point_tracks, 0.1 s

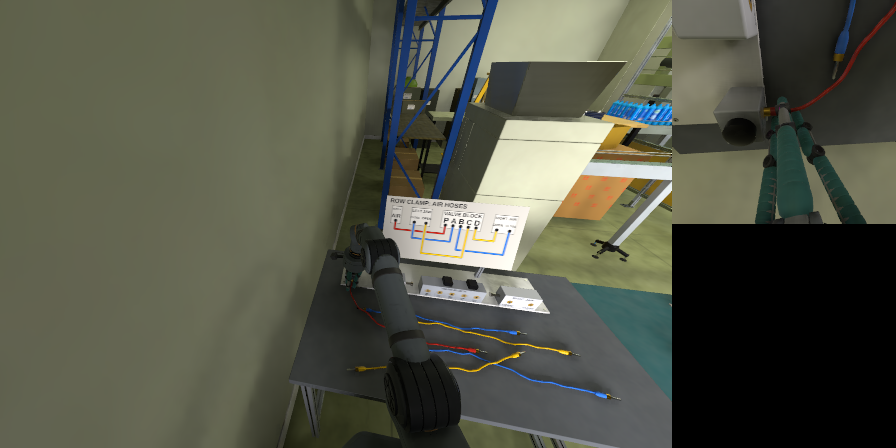R 63 274 1005, -10 79 60, 53 55 -64, 25. Base. Camera 856, 0 -81 -58
0: (352.9, 265.8, 0.933)
1: (346.2, 280.4, 1.019)
2: (351.8, 287.6, 0.991)
base: (0.000, 0.000, 0.000)

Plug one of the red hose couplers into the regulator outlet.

0: (352.9, 265.9, 0.933)
1: (345.9, 280.1, 1.021)
2: (352.3, 288.2, 0.989)
